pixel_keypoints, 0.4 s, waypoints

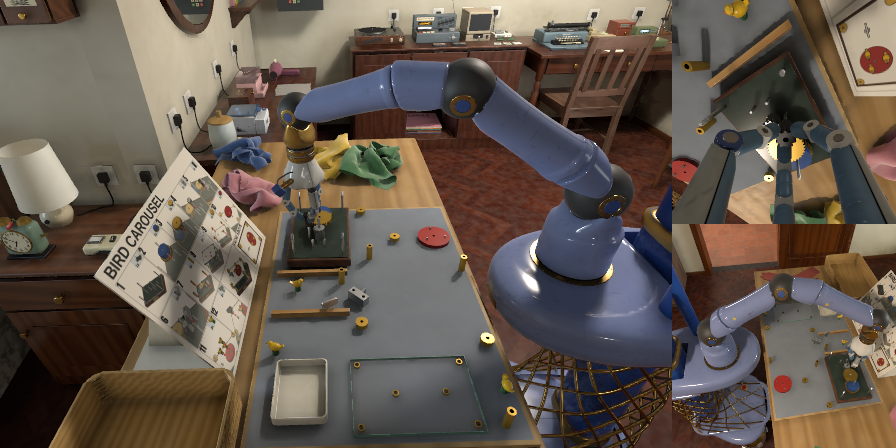R -66 -22 958, 5 81 59, -49 -49 72, 15, tips 0 -14 146, 14 9 146, -14 8 147. Base. Camera 648, -3 -81 -58

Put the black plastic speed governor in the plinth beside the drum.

R466423505472493512469486500t500506497i492496496m511494494 B500500500
